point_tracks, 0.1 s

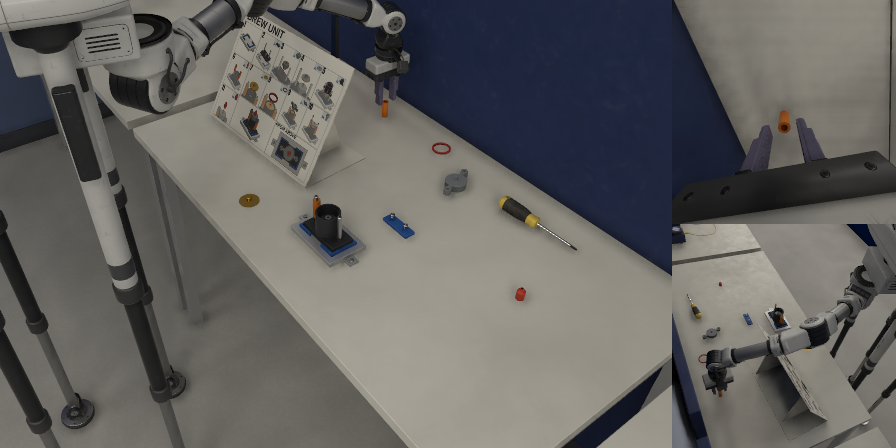R 133 -339 1790, 0 75 66, -82 38 -43, 34. Base. Camera 988, 0 -75 -66
0: (387.2, 55.5, 1.711)
1: (392.7, 93.6, 1.802)
2: (376.8, 99.6, 1.779)
base: (0.000, 0.000, 0.000)

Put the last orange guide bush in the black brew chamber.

0: (386.9, 59.3, 1.718)
1: (392.5, 97.0, 1.809)
2: (376.6, 103.1, 1.786)
